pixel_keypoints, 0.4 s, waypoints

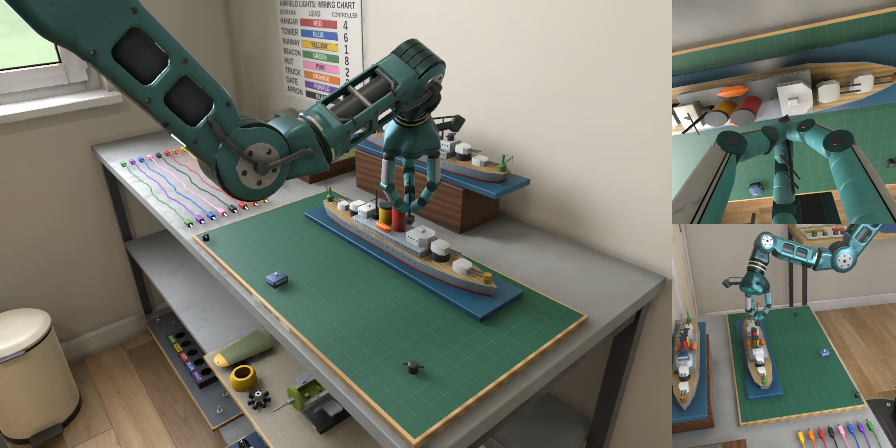R 126 -37 838, 7 88 47, -6 48 -88, 0, tips 0 -4 152, 7 4 152, -10 6 152. Base. Camera 491, -5 -89 -46

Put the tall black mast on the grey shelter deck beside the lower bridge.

R576377541576471534572479537t500502498i494498496m506497496 B500500500
